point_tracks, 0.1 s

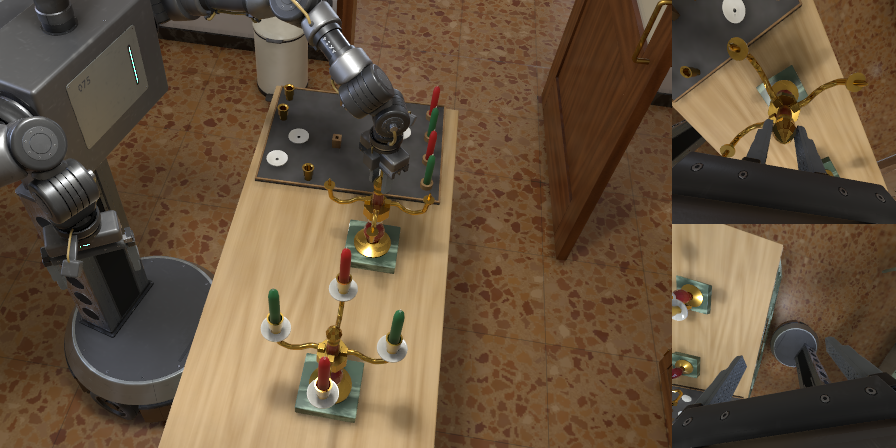R -398 80 1134, -4 61 79, -94 25 -23, 110. L 98 -93 1494, -4 61 79, 60 65 -47, 31. Base. Camera 2200, 4 -61 -79
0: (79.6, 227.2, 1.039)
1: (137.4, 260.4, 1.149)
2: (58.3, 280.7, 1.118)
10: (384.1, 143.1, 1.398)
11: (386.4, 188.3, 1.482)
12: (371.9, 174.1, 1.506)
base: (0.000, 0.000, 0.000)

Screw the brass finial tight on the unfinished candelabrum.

0: (79.3, 226.8, 1.039)
1: (137.1, 260.0, 1.149)
2: (58.1, 280.4, 1.119)
10: (384.3, 142.5, 1.398)
11: (388.6, 189.9, 1.478)
12: (370.1, 171.4, 1.509)
